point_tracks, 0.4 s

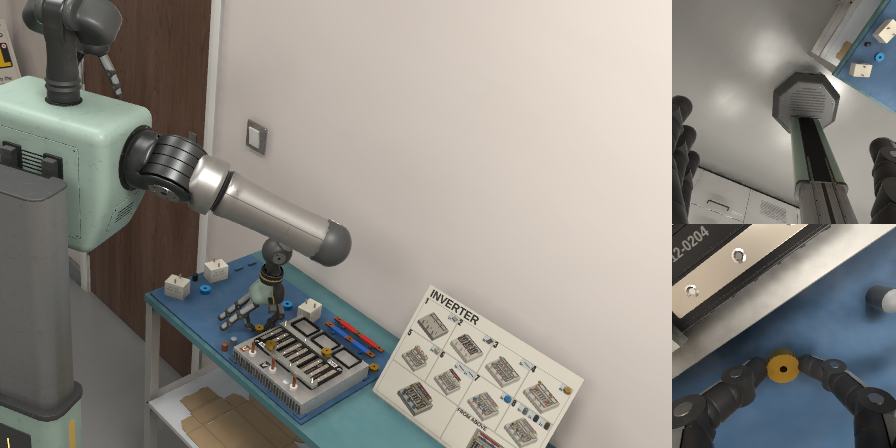R -202 268 1950, -24 86 45, -93 -7 -36, 21, tips 0 -21 145, 23 102 129, 0 18 147, -23 100 132. L -614 -350 1864, -14 86 49, 94 28 -22, 126, tips 0 76 145, 23 -74 147, 0 -74 147, -23 -74 147. Base. Camera 1239, 14 -86 -49
0: (267.3, 287.5, 1.897)
1: (265.8, 325.2, 1.958)
2: (250.9, 324.8, 1.943)
3: (0.000, -0.021, 0.145)
4: (0.023, 0.102, 0.129)
5: (0.000, 0.018, 0.147)
6: (-0.023, 0.100, 0.132)
10: (89.7, 36.8, 1.806)
11: (116.0, 90.6, 1.848)
12: (65.9, 77.0, 1.881)
13: (0.000, 0.076, 0.145)
14: (0.023, -0.074, 0.147)
15: (0.000, -0.074, 0.147)
16: (-0.023, -0.074, 0.147)
base: (0.000, 0.000, 0.000)

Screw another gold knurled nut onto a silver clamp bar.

0: (267.3, 287.6, 1.897)
1: (262.4, 325.2, 1.955)
2: (254.1, 325.0, 1.947)
3: (0.000, 0.004, 0.133)
4: (0.023, 0.092, 0.138)
5: (0.000, -0.020, 0.126)
6: (-0.023, 0.090, 0.139)
10: (89.7, 36.7, 1.806)
11: (116.0, 90.6, 1.848)
12: (65.9, 76.9, 1.881)
